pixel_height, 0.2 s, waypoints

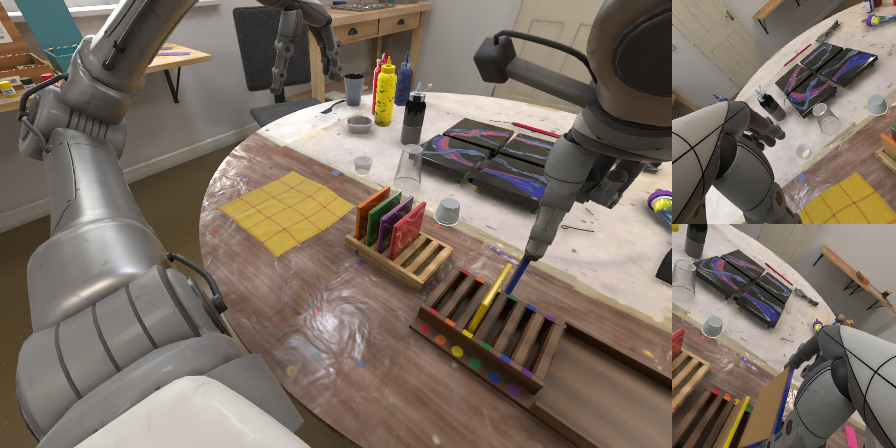R 228 210 251, 0 100 1, 71 0 70, 58, tips 10 1 134, 17 101 137, 7 48 68, -11 47 60. L -46 151 552, 0 100 0, -74 0 -67, 104, tips 9 10 133, 25 -112 135, 7 -113 135, -11 -113 131. Base. Head 48 40. Camera 414, 0 65 76, 100 0 0

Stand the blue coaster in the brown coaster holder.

R568232203499500500485t499516500i499487502m500500501r500499500 L308078263
